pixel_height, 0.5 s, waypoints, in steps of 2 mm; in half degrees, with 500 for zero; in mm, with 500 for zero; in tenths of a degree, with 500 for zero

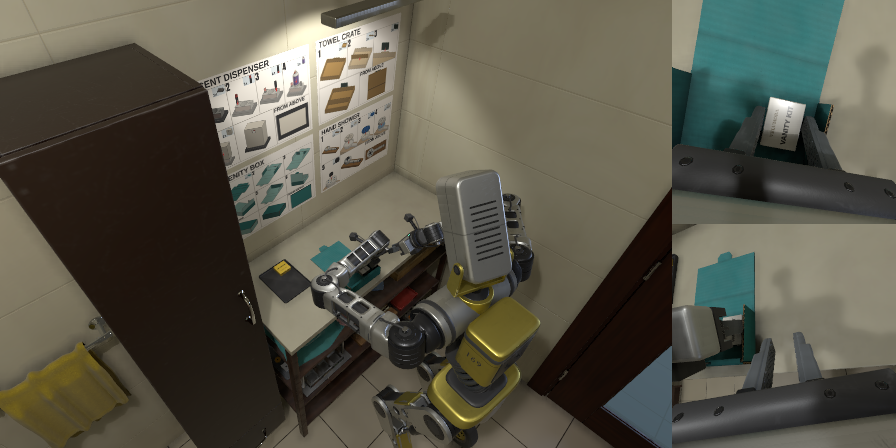R 214 1132 1040, -56 75 35, 65 13 75, 24. L 93 1188 1002, -24 93 26, 74 0 68, 45. Base. Camera 2032, 0 69 72, 100 0 0

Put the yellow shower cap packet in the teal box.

L360261436500500500504 B500500500
